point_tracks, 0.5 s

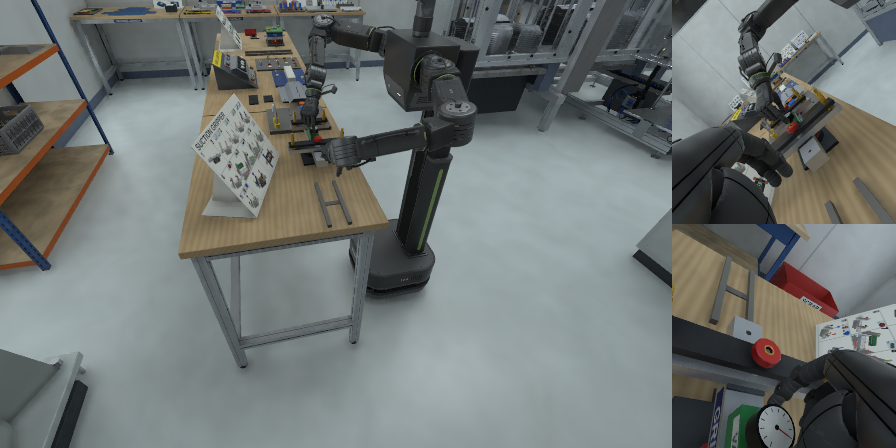R -93 -394 1292, 1 74 67, -29 64 -71, 14, tips 1 22 105, 23 59 105, 5 37 59, -8 34 53, -18 33 48. L 0 -184 980, -10 47 88, 22 87 -44, 52, tips 13 -7 105, 20 -71 106, 6 -72 105, -9 -34 55, -18 -33 50. Base. Camera 1595, 2 -74 -67
0: (310.8, 97.9, 1.212)
1: (313.9, 125.6, 1.304)
2: (311.1, 129.0, 1.280)
3: (0.001, 0.022, 0.105)
4: (0.023, 0.059, 0.105)
5: (0.005, 0.037, 0.059)
6: (-0.008, 0.034, 0.053)
7: (-0.018, 0.033, 0.048)
10: (339.0, 136.9, 0.875)
11: (337.5, 173.4, 0.964)
12: (332.4, 155.3, 0.996)
13: (0.013, -0.007, 0.105)
14: (0.020, -0.071, 0.106)
15: (0.006, -0.072, 0.105)
16: (-0.009, -0.034, 0.055)
17: (-0.018, -0.033, 0.050)
base: (0.000, 0.000, 0.000)

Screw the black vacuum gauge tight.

0: (310.7, 97.9, 1.213)
1: (313.4, 126.1, 1.302)
2: (311.5, 128.5, 1.285)
3: (0.013, 0.017, 0.105)
4: (0.012, 0.060, 0.105)
10: (339.0, 136.9, 0.875)
11: (337.5, 173.4, 0.964)
12: (332.4, 155.2, 0.996)
14: (0.020, -0.072, 0.106)
16: (-0.009, -0.034, 0.056)
17: (-0.017, -0.033, 0.050)
base: (0.000, 0.000, -0.001)
